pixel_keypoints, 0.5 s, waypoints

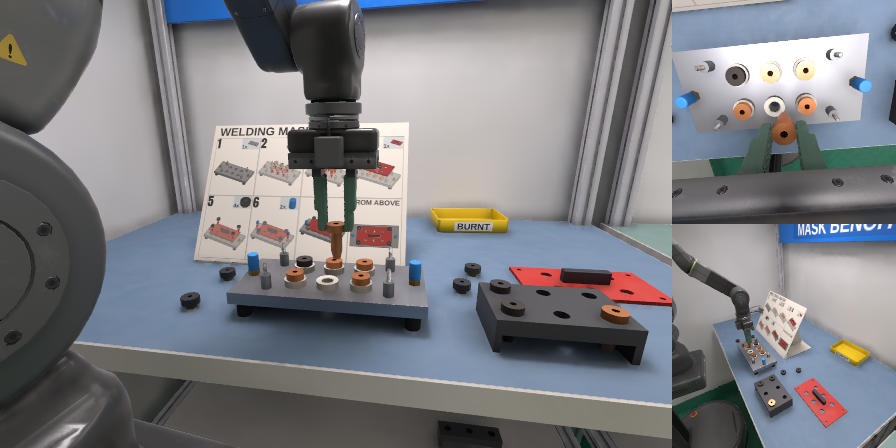R 0 -4 470, 2 96 28, 98 3 -18, 25. Base. Camera 265, -2 -96 -28

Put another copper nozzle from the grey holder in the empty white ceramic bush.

R487386519482518513496518523 B500500500
